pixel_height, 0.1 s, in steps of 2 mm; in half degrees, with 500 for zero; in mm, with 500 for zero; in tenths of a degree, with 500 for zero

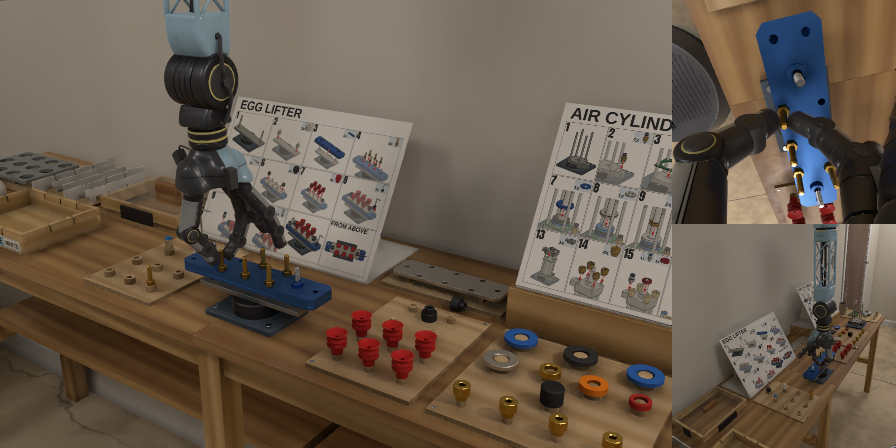R -190 489 1145, 4 100 3, 77 -5 64, 6, tips 0 -16 175, 30 107 171, 0 14 178, -30 95 176. Base. Camera 1381, 0 36 93, 100 1 0

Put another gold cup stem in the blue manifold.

R220248446500500500507t500495500i500500500m500504500 B500500500
